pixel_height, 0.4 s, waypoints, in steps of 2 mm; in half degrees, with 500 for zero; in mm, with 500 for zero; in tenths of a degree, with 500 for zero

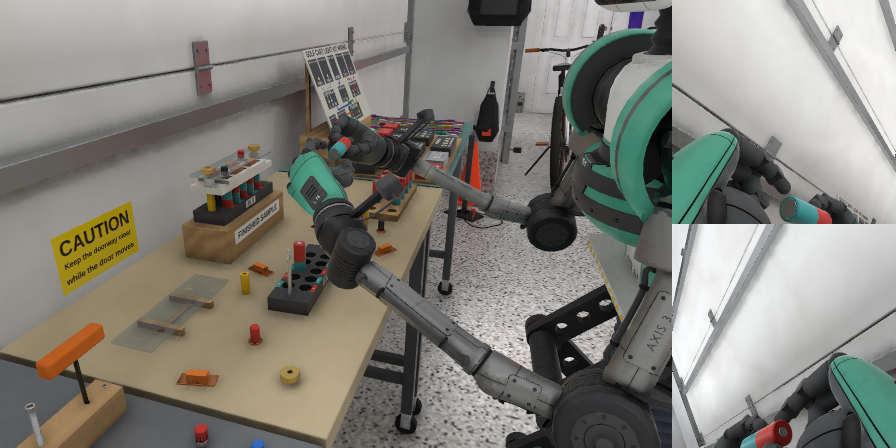R 14 207 853, -26 0 -97, -79 -57 21, 7, tips 15 32 124, 15 61 126, 6 45 63, -10 43 55, -22 42 51. L -4 211 790, 27 -4 96, 79 58 -20, 20, tips 15 -22 125, 15 -71 126, 6 -44 74, -10 -40 66, -21 -39 60. Base. Camera 1298, 0 38 92, 100 0 0

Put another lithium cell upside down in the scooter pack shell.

R343142545500500500493t503529488i506471487m500500500r500500500l500500501 L333154543500500500487t500491500i500511500m500500500r500500500l500500500 B500500500
